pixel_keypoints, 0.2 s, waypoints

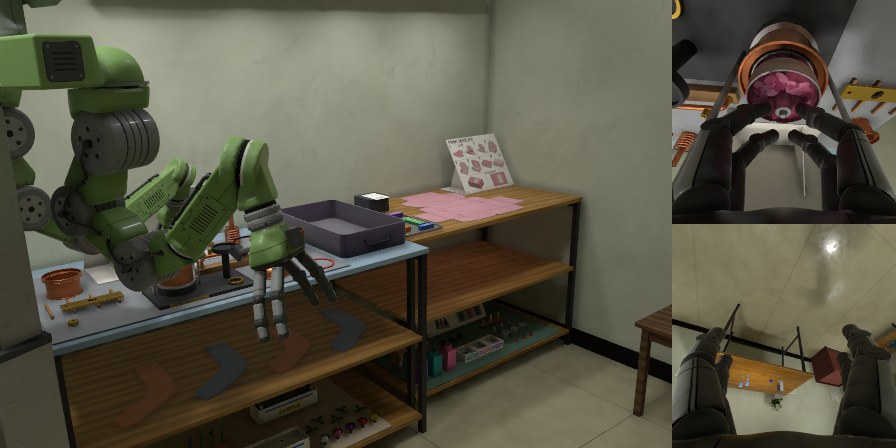R -59 143 952, 33 94 9, 47 -25 84, 126, tips 18 -74 147, 18 74 147, -18 74 147, -18 -74 147. L -498 63 1798, -25 79 56, -77 18 -60, 25, tips 19 19 147, 18 -22 146, -18 -13 146, -18 13 146. Base. Camera 1454, -4 -96 -26

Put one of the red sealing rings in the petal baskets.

R437527500t500500500i500500500m500500500r500500500 L338473496326523495343518498t500504500i500498500m500491501r500509500 B500500500
